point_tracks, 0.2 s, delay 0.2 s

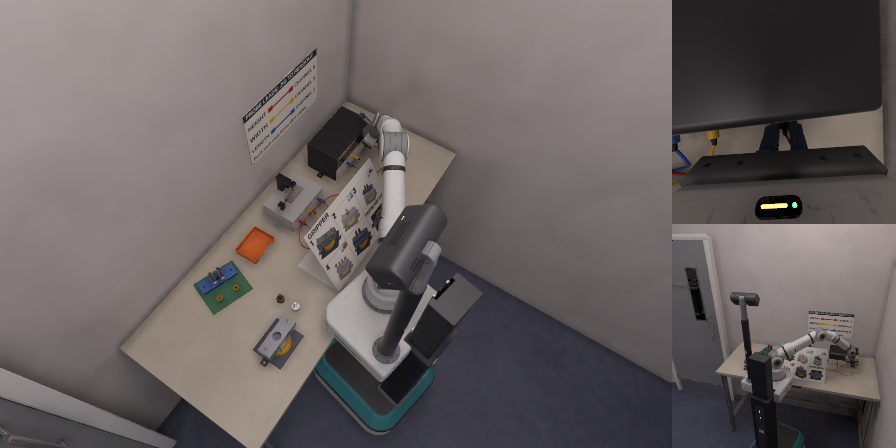R 143 -361 2029, -20 21 96, 55 -78 29, 13. Base. Camera 1592, 3 -52 -85
0: (374.7, 131.4, 1.914)
1: (365.1, 144.8, 2.024)
2: (369.0, 139.4, 2.034)
base: (0.000, 0.000, 0.000)

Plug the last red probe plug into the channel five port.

0: (374.6, 131.1, 1.914)
1: (363.9, 145.7, 2.022)
2: (369.6, 137.9, 2.036)
